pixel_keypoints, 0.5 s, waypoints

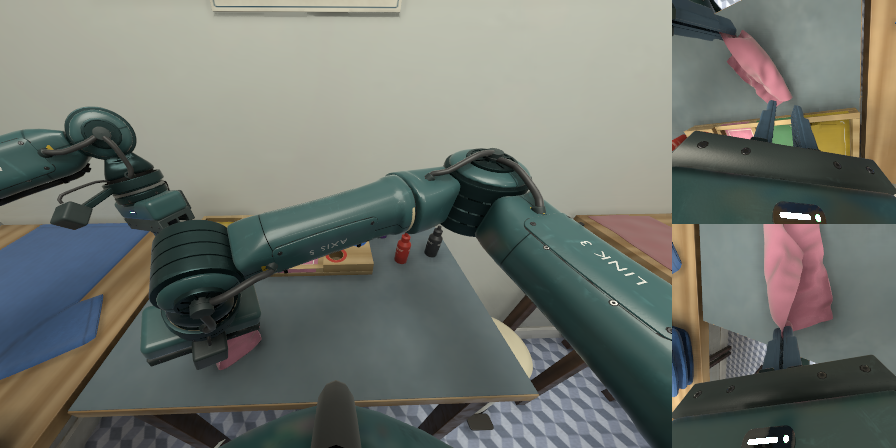R -180 178 325, -31 69 66, 85 -11 52, 2. L -262 63 392, 20 86 46, -88 -5 48, 22. Base. Head 0 37. Camera 399, 0 -80 -60

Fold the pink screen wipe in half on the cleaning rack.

R409597635387674547399669544
